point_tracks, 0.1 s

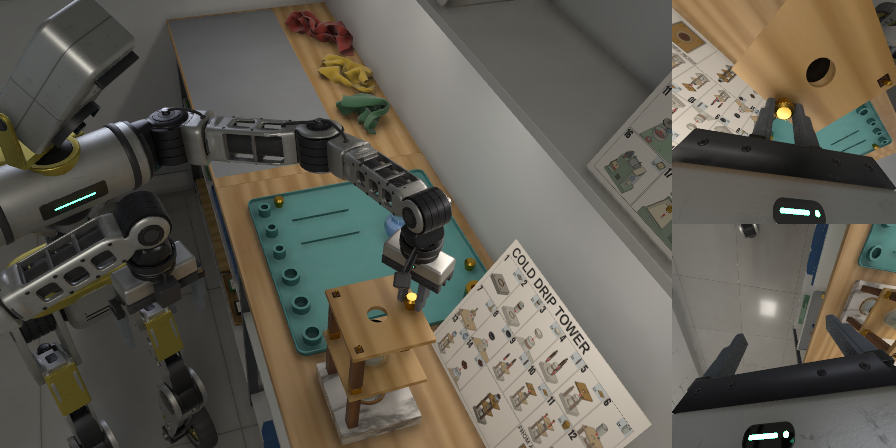R -262 145 1053, -4 72 69, 77 -42 48, 110. L 131 129 1195, -3 72 70, -79 -44 42, 25. Base. Camera 1205, 4 -72 -69
0: (152.2, 264.5, 0.970)
1: (124.6, 338.9, 1.022)
2: (200.5, 297.7, 1.084)
10: (418.7, 249.6, 1.112)
11: (399.8, 291.1, 1.205)
12: (421.6, 303.8, 1.186)
base: (0.000, 0.000, 0.000)

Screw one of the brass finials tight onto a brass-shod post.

10: (418.5, 250.4, 1.113)
11: (405.7, 295.3, 1.201)
12: (415.3, 300.9, 1.193)
